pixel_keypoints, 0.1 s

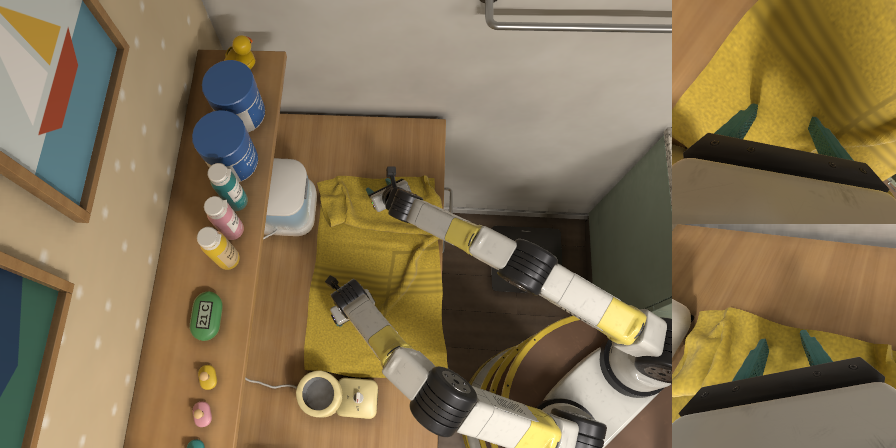R 131 -111 1753, -19 -25 95, 90 -44 7, 55. L 52 254 1636, 7 28 96, 88 -47 8, 88. Camera 2526, -8 -32 -94

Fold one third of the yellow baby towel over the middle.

R553456501531452501553436501
